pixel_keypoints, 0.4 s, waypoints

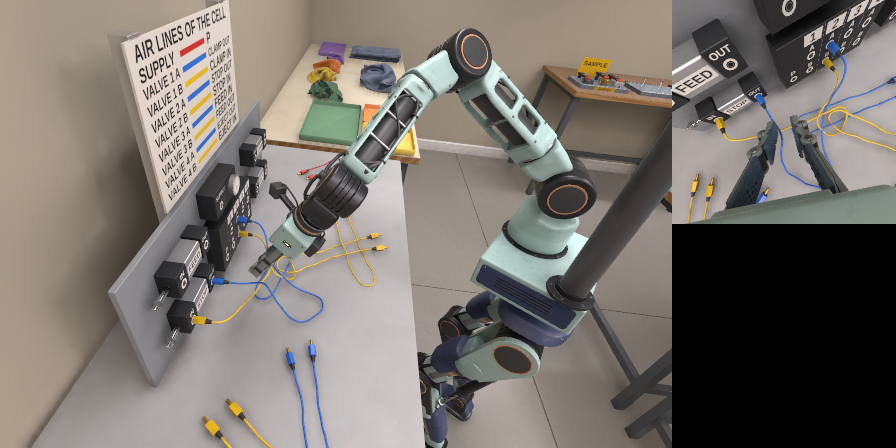R -154 83 766, -58 48 66, 39 -55 74, 25. Base. Camera 692, 8 -78 -62

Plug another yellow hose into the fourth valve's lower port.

R482474637454511650469499637 B500500500
